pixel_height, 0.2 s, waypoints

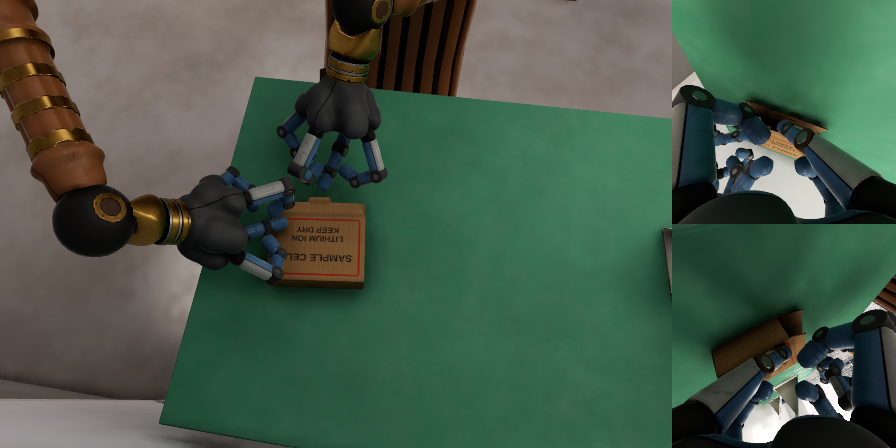R -116 652 268, 60 75 29, 68 -66 32, 12, tips 0 3 177, 34 0 133, 0 35 132, -34 0 132. L -43 657 346, -22 83 -52, 50 55 67, 14, tips 0 0 179, 35 0 132, 0 -34 132, -34 0 132. Base. Camera 708, -3 93 38, 100 3 0

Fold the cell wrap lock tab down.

R279223051500500501520t500481509i500500500m500500500r500500501 L322179058498514492499t500499500i500500500m500500500r500500500 B500500500
